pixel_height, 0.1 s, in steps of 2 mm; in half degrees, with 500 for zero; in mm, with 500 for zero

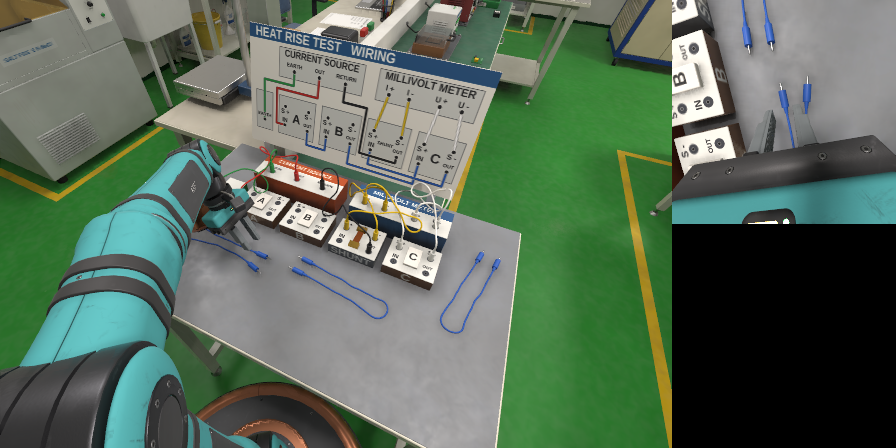R -200 633 481, 38 91 -19, -45 0 -89, 26. Camera 1484, 1 76 65, 100 -2 0

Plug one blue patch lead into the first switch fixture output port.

R254245418500500500500
